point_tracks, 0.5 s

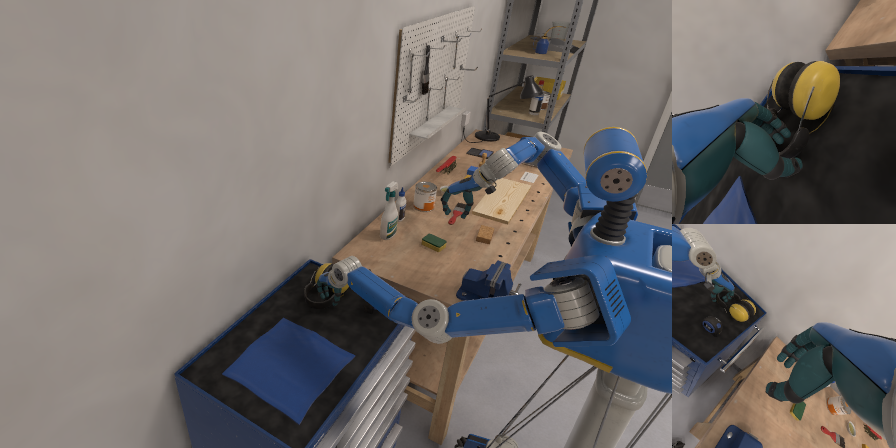R 390 -37 1509, -1 85 53, -85 -29 44, 37, tips 15 21 124, 21 72 126, 4 73 126. L -20 255 1585, -2 85 53, 61 43 -66, 37, tips 15 -21 124, 21 -73 125, 4 -73 125. Base. Camera 2059, 2 -85 -53
0: (460.6, 178.6, 1.445)
1: (463.2, 214.1, 1.496)
2: (446.4, 209.3, 1.521)
3: (0.015, 0.021, 0.124)
4: (0.021, 0.072, 0.126)
5: (0.004, 0.073, 0.126)
10: (329.4, 269.7, 1.521)
11: (334.2, 301.9, 1.566)
12: (324.2, 293.1, 1.603)
13: (0.015, -0.021, 0.124)
14: (0.021, -0.073, 0.125)
15: (0.004, -0.073, 0.125)
base: (0.000, 0.000, 0.000)

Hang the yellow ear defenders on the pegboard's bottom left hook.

0: (460.7, 178.6, 1.445)
1: (463.3, 214.1, 1.496)
2: (446.4, 209.3, 1.521)
3: (0.015, 0.021, 0.125)
4: (0.021, 0.073, 0.126)
10: (329.5, 272.8, 1.527)
11: (334.2, 304.9, 1.572)
12: (324.1, 295.9, 1.610)
